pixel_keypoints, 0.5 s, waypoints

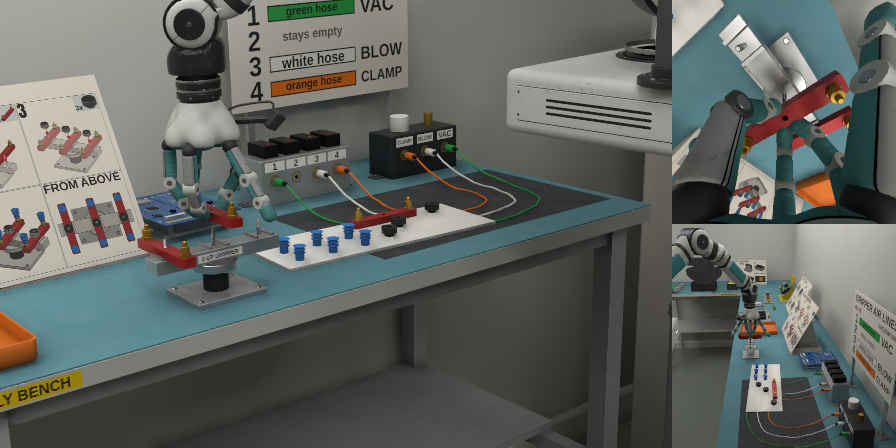R -173 -22 1521, 4 96 28, -80 20 -57, 15, tips 0 -18 146, 100 -33 140, 8 12 145, -8 12 145, -97 -31 142. Camera 1399, -3 -96 -28

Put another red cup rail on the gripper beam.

R364358501379484499366488505t500520488i501500500m499483492r501484492l498499498
